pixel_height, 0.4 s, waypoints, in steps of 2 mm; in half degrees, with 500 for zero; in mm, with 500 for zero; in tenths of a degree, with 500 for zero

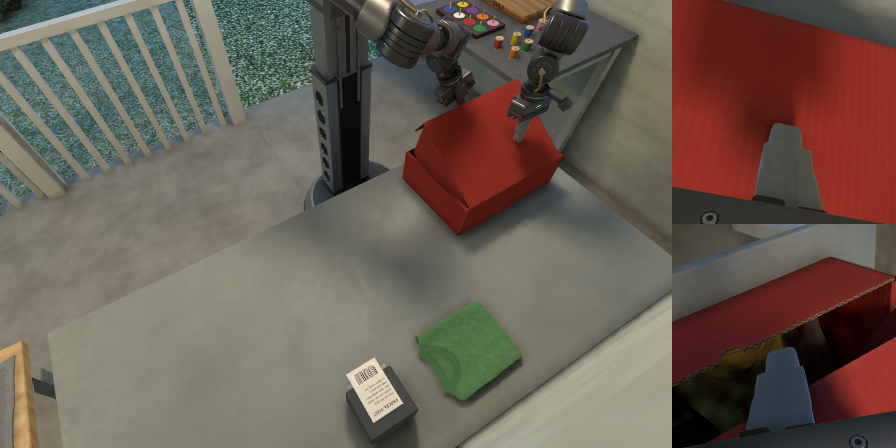R 359 821 999, 44 90 -3, 80 -37 47, 0. L 488 800 852, -2 99 -17, -85 -10 -51, 0. Base. Camera 1777, -4 82 58, 100 5 0

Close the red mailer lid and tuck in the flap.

R456101486500500500503 L518136488500500500500 B500500500
